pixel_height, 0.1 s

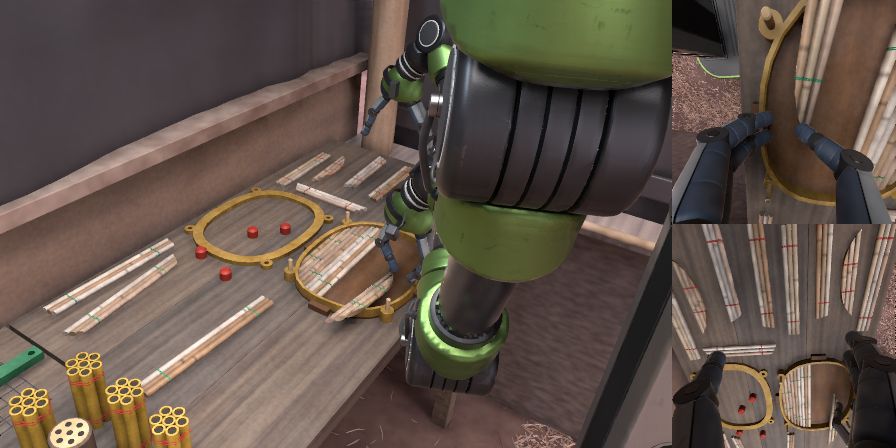R 157 511 1188, 0 100 0, 86 0 -52, 126, tips 0 -75 146, 12 74 147, -12 74 147. L 158 632 880, 4 100 -2, -83 4 55, 24, tips 0 21 146, 12 -20 147, -12 -20 147. Base. Camera 675, 3 53 85, 100 -5 0

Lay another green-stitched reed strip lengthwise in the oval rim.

R395137164 L403268042500500500501t500501500i500498500m500499500 B500500500
